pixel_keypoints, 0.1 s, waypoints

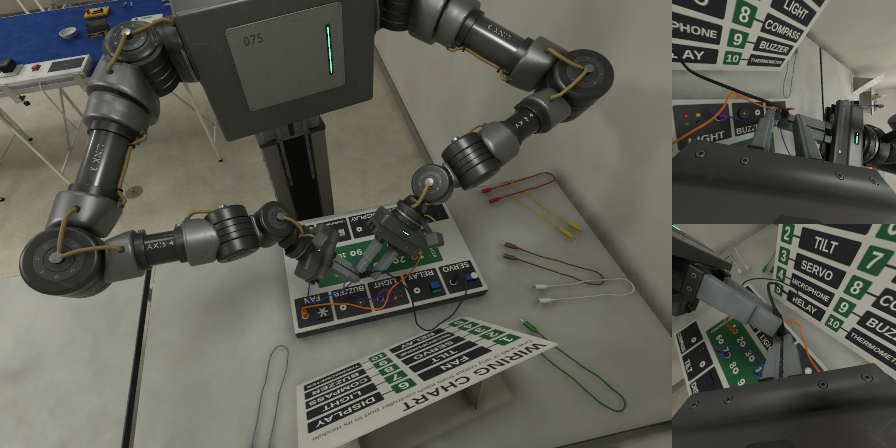R 38 108 730, 78 51 36, -28 80 -53, 2. L 68 92 709, -56 80 23, -80 -44 -41, 27. Base. Camera 831, -6 -57 -82

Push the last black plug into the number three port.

R471534498518570498517580502 L565499501522562500539575500 B500500501
